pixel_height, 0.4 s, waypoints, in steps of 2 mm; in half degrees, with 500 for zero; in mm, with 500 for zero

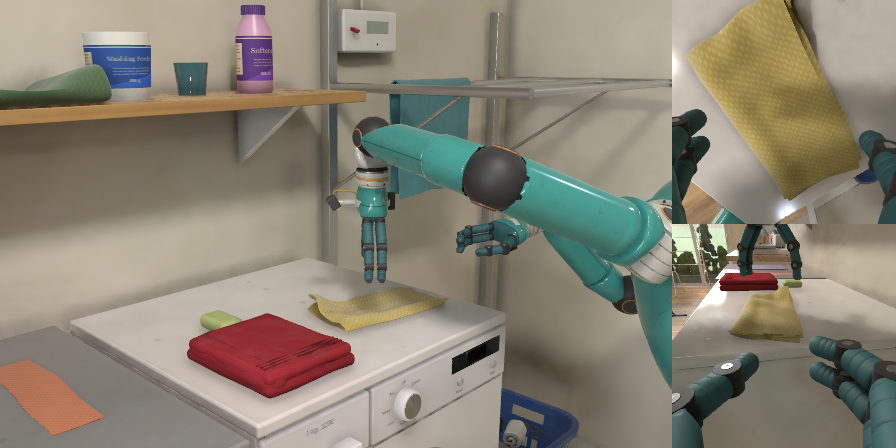R 288 396 1470, -82 17 -54, -56 -8 82, 39, tips 0 -28 145, 12 28 146, -12 28 147. L 62 370 1278, -1 100 4, -8 -5 100, 120, tips 0 69 146, 12 -68 147, -12 -68 147. Camera 1317, 0 23 97, 100 0 0

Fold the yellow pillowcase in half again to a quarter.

R471247461500500500499t500500500i500499500m500499500 L371267467498535501501t500500500i500500500m500500500
